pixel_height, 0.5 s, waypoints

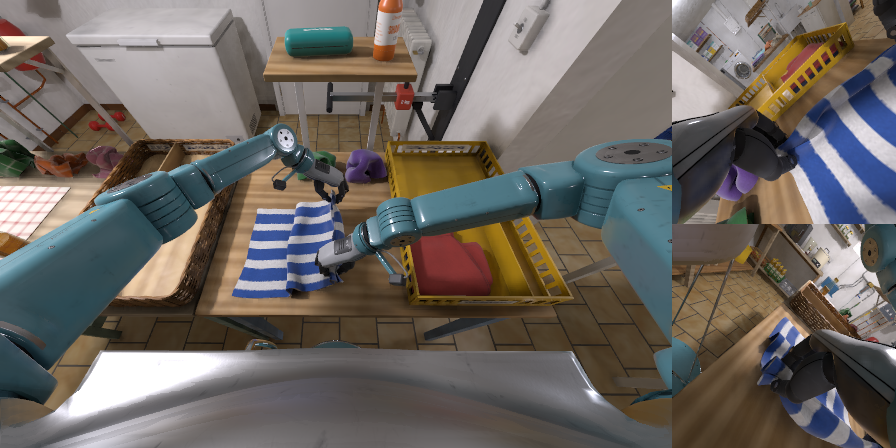R -2 516 197, -3 100 0, -100 -3 1, 5, tips 15 38 124, 22 58 125, 4 57 125. L -10 515 418, 9 100 0, -100 9 0, 6, tips 16 -39 122, 21 -60 125, 4 -60 124. Base. Head 0 57. Camera 581, 0 84 54, 100 0 0

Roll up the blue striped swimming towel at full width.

R333258135499500507495t502514495i499491497m500496498 L332182135500500490494t501491497i499509497m500503499 B500500500
